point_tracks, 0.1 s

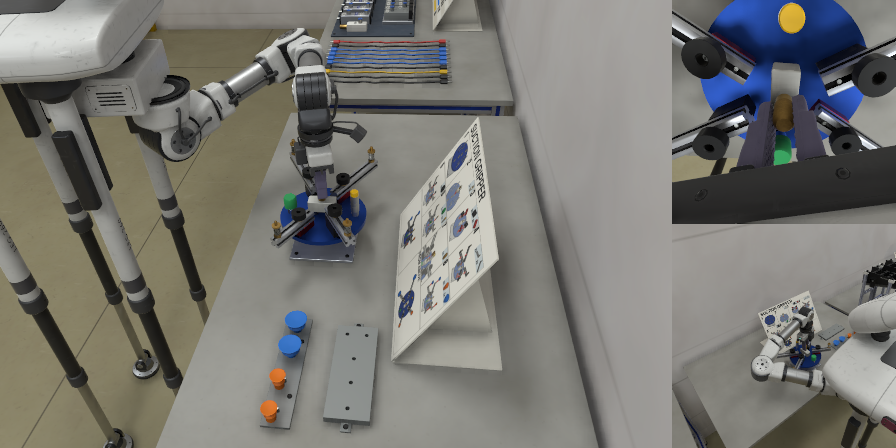R -31 -73 1156, 6 77 64, 17 62 -77, 17. Base. Camera 820, -5 -77 -63
0: (315.6, 138.9, 1.079)
1: (319.0, 183.4, 1.170)
2: (321.5, 193.4, 1.142)
base: (0.000, 0.000, 0.000)

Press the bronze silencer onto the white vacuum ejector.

0: (315.5, 139.0, 1.079)
1: (319.4, 186.0, 1.163)
2: (320.8, 191.4, 1.147)
